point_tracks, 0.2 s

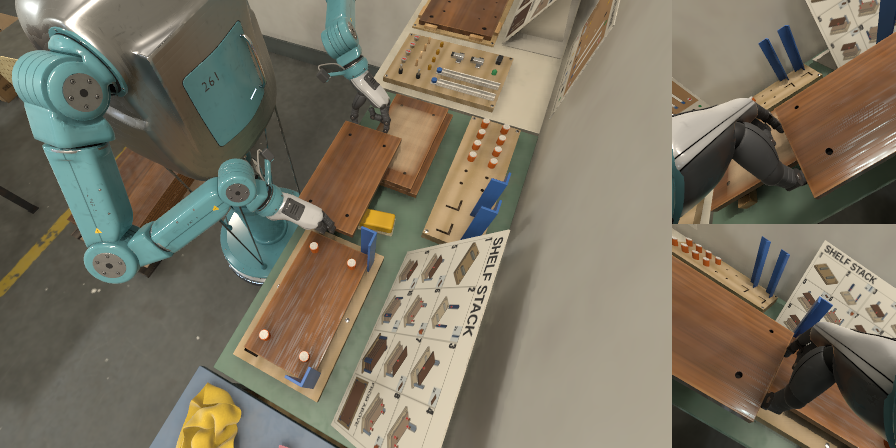R -48 -3 786, 17 25 95, 89 37 -26, 46, tips 13 5 124, 15 89 126, 6 44 74. L 89 -257 903, -4 62 78, -90 -36 25, 46, tips 13 -5 124, 15 -89 125, 6 -43 74. Base. Camera 808, -6 -45 -89
0: (300.0, 206.5, 0.671)
1: (301.6, 216.5, 0.794)
2: (326.8, 227.1, 0.777)
3: (0.013, 0.005, 0.124)
4: (0.015, 0.089, 0.126)
5: (0.006, 0.044, 0.074)
10: (374.6, 83.1, 0.809)
11: (357.3, 122.3, 0.911)
12: (380.5, 129.7, 0.894)
13: (0.013, -0.005, 0.124)
14: (0.015, -0.089, 0.125)
15: (0.006, -0.043, 0.074)
base: (0.000, 0.000, 0.000)

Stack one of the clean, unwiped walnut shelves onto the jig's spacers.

0: (300.6, 204.0, 0.672)
1: (302.6, 214.1, 0.795)
2: (327.2, 224.0, 0.779)
3: (0.019, 0.006, 0.124)
4: (0.018, 0.087, 0.126)
10: (373.6, 83.5, 0.806)
11: (356.5, 123.2, 0.907)
12: (379.0, 130.5, 0.890)
13: (0.019, -0.007, 0.124)
14: (0.018, -0.087, 0.126)
15: (0.006, -0.044, 0.074)
base: (0.000, -0.009, 0.000)
